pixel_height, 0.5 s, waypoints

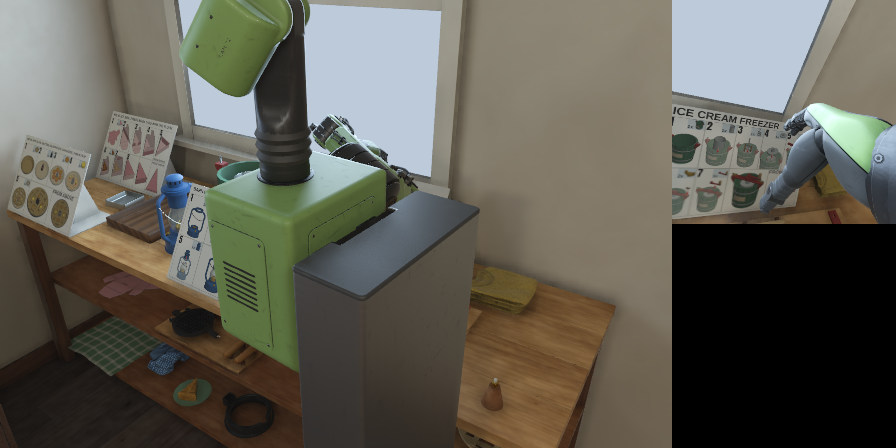R 65 577 1436, 4 94 33, 84 -21 50, 96, tips 15 -12 123, 24 106 124, 6 106 125, -10 40 66. Base. Camera 918, -1 46 89, 100 2 0

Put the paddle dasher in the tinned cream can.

R363172342500499500500t500500500i500500500m500500500r500500500 B501500399
